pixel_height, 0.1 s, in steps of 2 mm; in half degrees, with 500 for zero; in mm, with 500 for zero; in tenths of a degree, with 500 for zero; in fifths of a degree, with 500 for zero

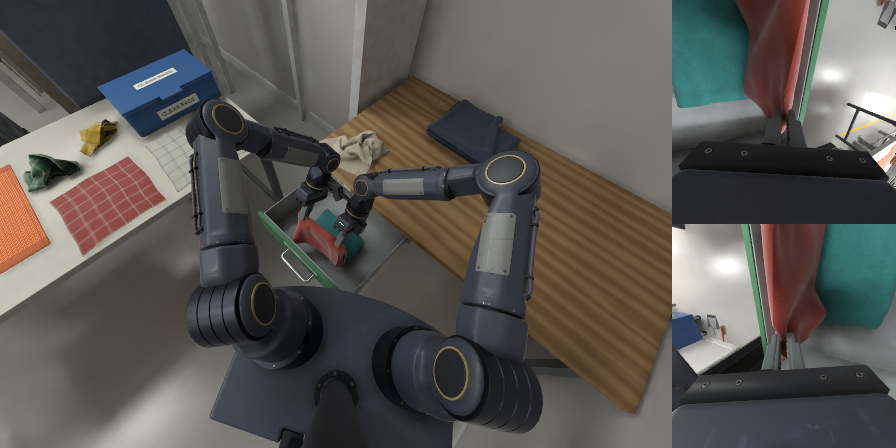R 13 746 328, -35 86 -36, 59 50 63, 7. L -108 754 432, -35 86 -37, -59 -50 -63, 7. Base. Head 15 62. Camera 1584, 0 88 47, 100 0 0

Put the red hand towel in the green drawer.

R339243412498491502497 L302218408499492502497 B500500500 E499500
